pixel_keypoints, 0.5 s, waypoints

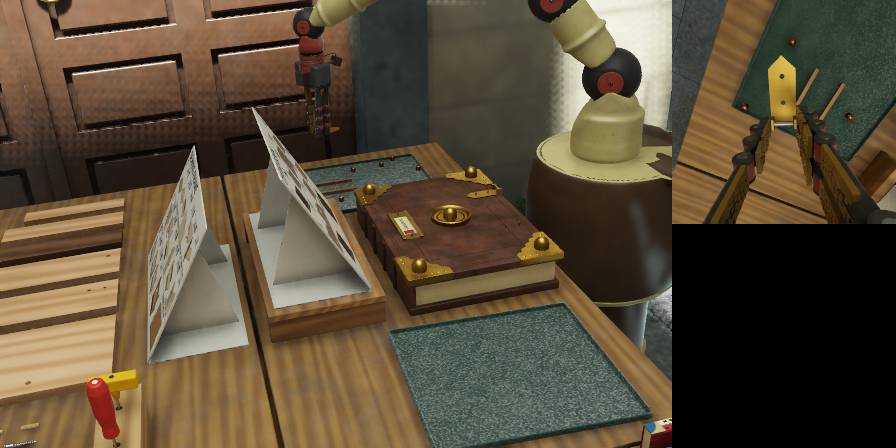R -50 -261 2012, 7 88 46, 66 31 -68, 29. Base. Camera 1720, -7 -88 -46

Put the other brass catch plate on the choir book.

R502299467499365464512367472 B500500500
